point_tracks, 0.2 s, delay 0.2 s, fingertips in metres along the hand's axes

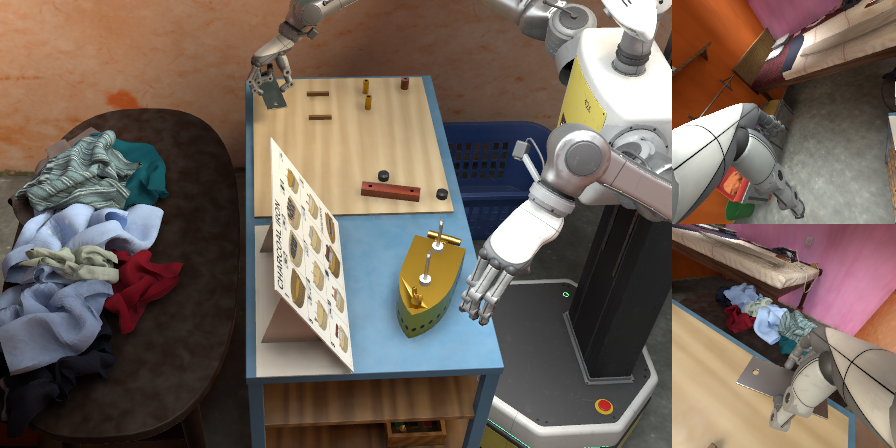R -167 -340 2275, 5 89 46, -96 16 -21, 27, tips 15 20 122, 17 79 124, 7 47 73, -11 45 65. L 238 92 1303, -3 71 71, 72 -48 51, 104, tips 9 10 133, 25 -112 135, 7 -113 135, -11 -113 131. Base. Camera 1446, 3 -71 -71
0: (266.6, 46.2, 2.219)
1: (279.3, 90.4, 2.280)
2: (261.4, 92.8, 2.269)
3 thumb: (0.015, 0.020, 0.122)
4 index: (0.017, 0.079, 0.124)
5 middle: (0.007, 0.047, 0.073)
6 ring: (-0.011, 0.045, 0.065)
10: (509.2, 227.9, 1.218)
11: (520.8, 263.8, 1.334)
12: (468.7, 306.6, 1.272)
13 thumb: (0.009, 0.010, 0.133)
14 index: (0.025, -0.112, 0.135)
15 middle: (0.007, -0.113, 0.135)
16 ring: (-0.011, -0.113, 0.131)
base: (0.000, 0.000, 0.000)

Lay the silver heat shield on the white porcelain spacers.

0: (277.3, 31.1, 2.104)
1: (290.8, 76.6, 2.168)
2: (279.3, 80.3, 2.156)
3 thumb: (0.016, 0.035, 0.119)
4 index: (0.019, 0.064, 0.119)
5 middle: (0.007, 0.047, 0.072)
6 ring: (-0.011, 0.045, 0.063)
10: (509.5, 228.2, 1.218)
11: (521.1, 264.1, 1.334)
12: (469.0, 306.9, 1.271)
